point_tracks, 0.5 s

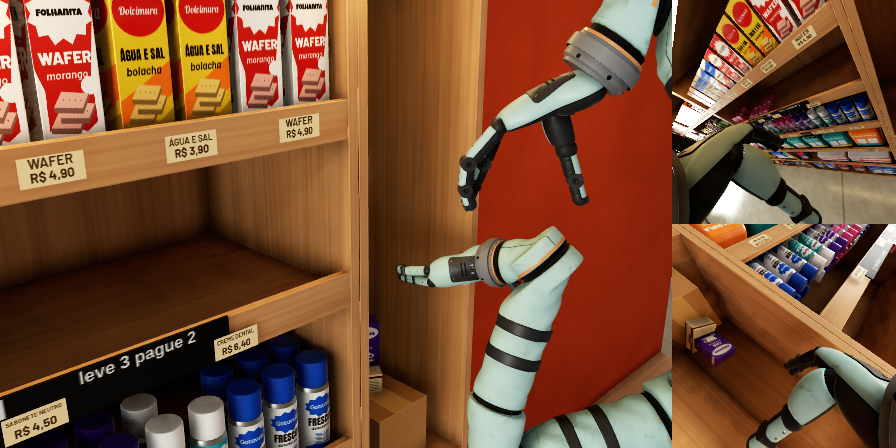R 150 68 1037, -13 -4 99, -98 15 -12, 81, tips 12 -11 103, 17 89 104, 3 89 105. L 171 -26 624, 2 95 30, 100 -1 -5, 81, tips 13 10 103, 18 -89 104, 3 -89 105. Camera 765, -2 -95 -31
0: (458.8, 277.2, 0.918)
1: (466.3, 262.7, 1.043)
2: (401.9, 273.0, 1.031)
3: (0.012, -0.011, 0.103)
4: (0.017, 0.089, 0.104)
5: (0.003, 0.089, 0.105)
10: (532.1, 58.9, 0.588)
11: (579.7, 194.0, 0.622)
12: (467.5, 194.8, 0.627)
13: (0.013, 0.010, 0.103)
14: (0.018, -0.089, 0.104)
15: (0.003, -0.089, 0.105)

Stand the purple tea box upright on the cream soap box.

done
